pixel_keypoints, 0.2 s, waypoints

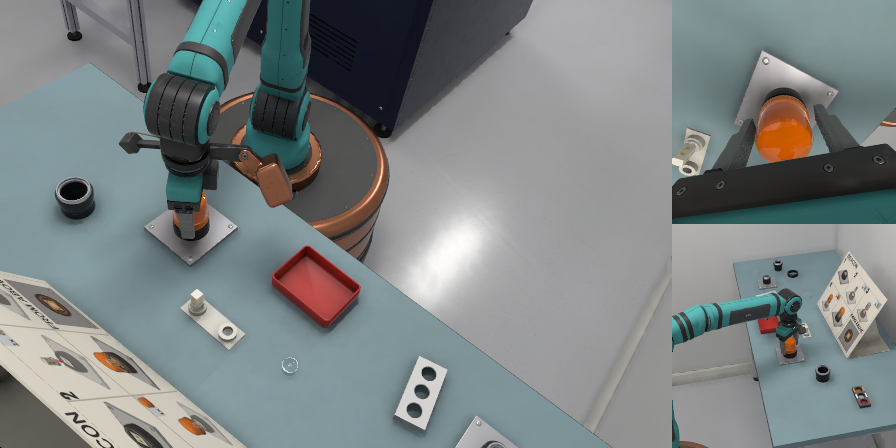R -237 -20 997, -14 60 79, -2 -80 60, 71. Camera 854, 15 -60 -78

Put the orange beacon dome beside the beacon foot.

R351405501337507501373455499
